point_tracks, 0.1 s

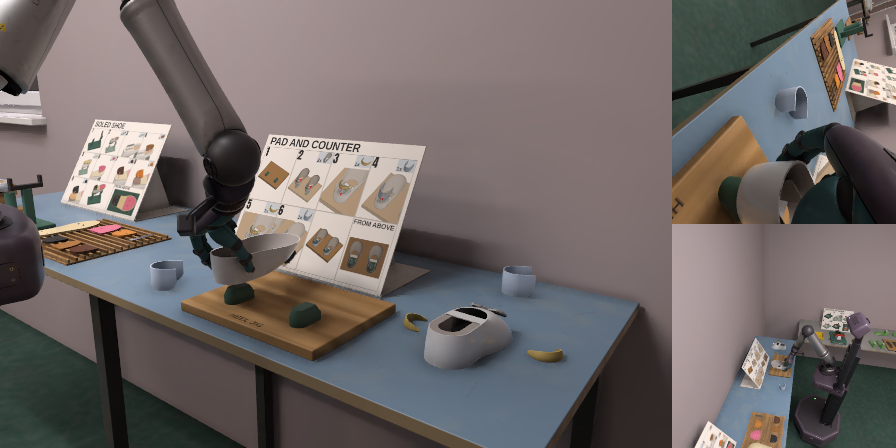R -179 65 937, 31 75 58, -83 -8 55, 62, tips 15 6 125, 23 83 126, 6 84 125, -10 43 56, -22 42 51. Base. Camera 1160, 0 -97 -24
0: (196.4, 207.0, 0.867)
1: (247.0, 264.6, 0.914)
2: (211.6, 258.7, 0.959)
3: (0.015, 0.006, 0.125)
4: (0.023, 0.083, 0.126)
5: (0.006, 0.084, 0.125)
6: (-0.010, 0.043, 0.056)
7: (-0.022, 0.042, 0.051)
base: (0.000, 0.000, 0.000)

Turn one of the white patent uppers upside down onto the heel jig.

0: (196.5, 210.8, 0.866)
1: (243.7, 267.3, 0.919)
2: (213.9, 262.6, 0.955)
3: (0.015, 0.018, 0.124)
4: (0.023, 0.077, 0.126)
5: (0.006, 0.078, 0.124)
6: (-0.010, 0.044, 0.055)
7: (-0.021, 0.041, 0.052)
